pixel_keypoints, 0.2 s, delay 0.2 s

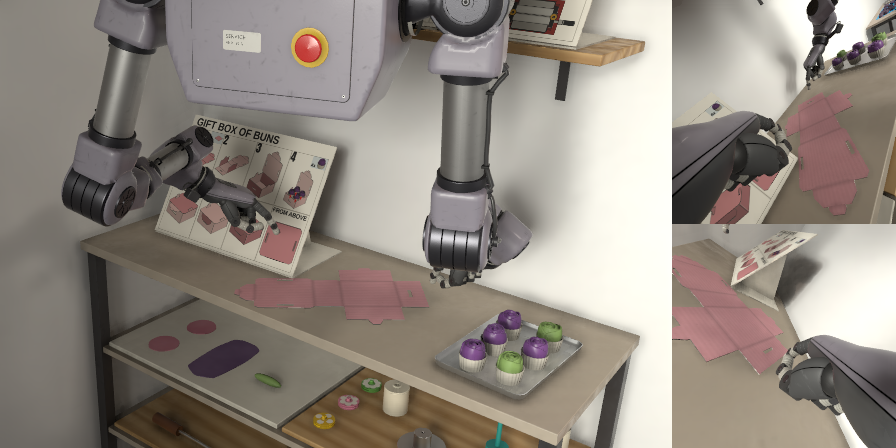R 236 145 1659, -10 87 48, -38 -48 79, 0, tips 33 78 94, 26 110 121, 5 40 64, -11 38 58, -27 36 55. L -186 28 1690, 15 89 43, -92 29 -27, 0, tips 33 -78 95, 26 -110 122, 5 -40 63, -11 -38 58, -27 -36 55. Base. Camera 764, 4 -93 -36

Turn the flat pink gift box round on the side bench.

R601523530593599531590591531t500501500i500500500m500500500r500500500l500500501 L407476518414557515423554512t500500501i500500500m500500500r500500500l500500500 B500500500
